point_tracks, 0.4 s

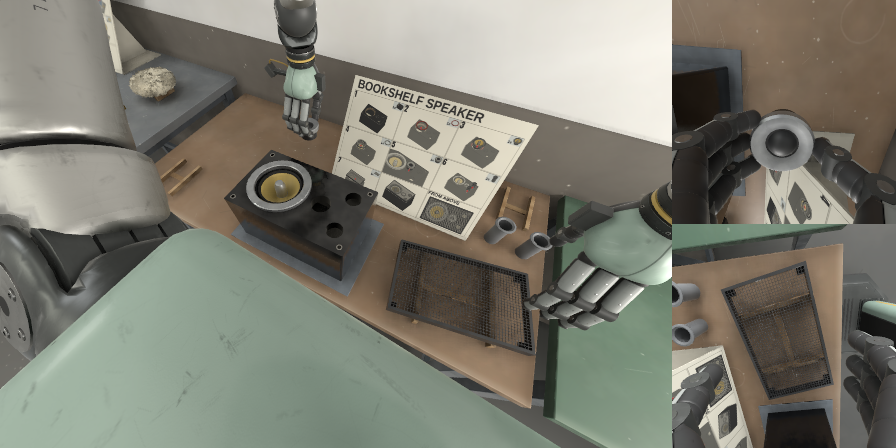R 325 72 358, 1 52 85, -51 74 -45, 111, tips 0 -65 145, 23 64 147, 0 64 147, -23 63 147. L -73 -266 640, 0 52 85, 48 -75 46, 52, tips 0 34 145, 23 -29 146, 0 -36 147, -23 -27 146. Base. Camera 586, 0 -52 -85
0: (643.1, 232.2, 0.256)
1: (559.7, 238.0, 0.387)
2: (550.5, 312.1, 0.329)
3: (0.000, -0.065, 0.145)
4: (0.023, 0.064, 0.147)
5: (0.000, 0.064, 0.147)
6: (-0.023, 0.063, 0.147)
10: (302.0, 74.4, 0.538)
11: (314.4, 114.5, 0.656)
12: (300.1, 129.8, 0.624)
13: (0.000, 0.034, 0.145)
14: (0.023, -0.029, 0.146)
15: (0.000, -0.036, 0.147)
16: (-0.023, -0.027, 0.146)
base: (0.000, 0.000, 0.000)

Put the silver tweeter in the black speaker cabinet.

0: (643.1, 232.4, 0.256)
1: (559.7, 238.1, 0.388)
2: (550.6, 312.2, 0.329)
6: (-0.023, 0.064, 0.147)
10: (296.8, 58.9, 0.483)
11: (309.7, 107.4, 0.598)
12: (297.0, 120.3, 0.572)
13: (0.000, 0.018, 0.141)
14: (0.023, -0.022, 0.145)
15: (0.000, -0.021, 0.144)
16: (-0.023, -0.023, 0.145)
